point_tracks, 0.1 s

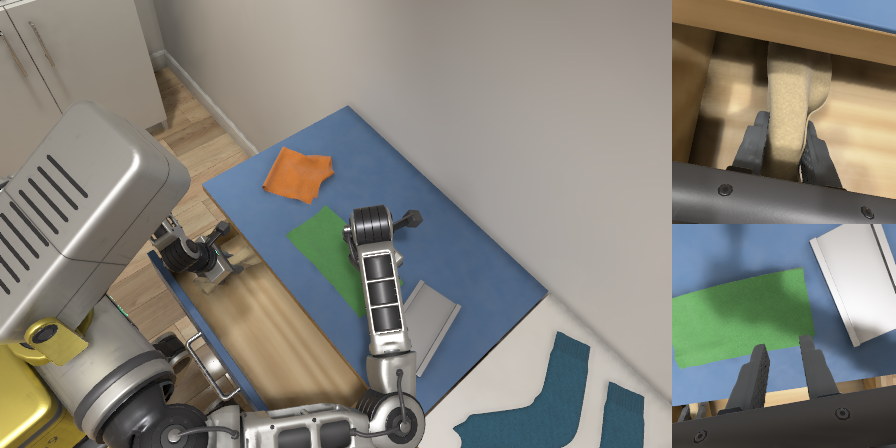R 74 78 923, 9 36 93, 67 67 -32, 30. L -257 101 1172, 34 17 92, 60 72 -36, 28. Base. Camera 1789, 11 -52 -85
0: (371.2, 242.8, 0.812)
1: (363.5, 253.5, 0.931)
2: (380.9, 270.8, 0.915)
10: (204.9, 258.0, 1.061)
11: (238.3, 270.1, 1.164)
12: (228.4, 255.9, 1.181)
base: (0.000, 0.000, 0.000)

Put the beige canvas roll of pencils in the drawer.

0: (371.3, 242.8, 0.812)
1: (363.5, 253.5, 0.931)
2: (380.9, 270.8, 0.915)
10: (204.8, 259.5, 1.065)
11: (237.7, 270.3, 1.169)
12: (227.8, 257.0, 1.184)
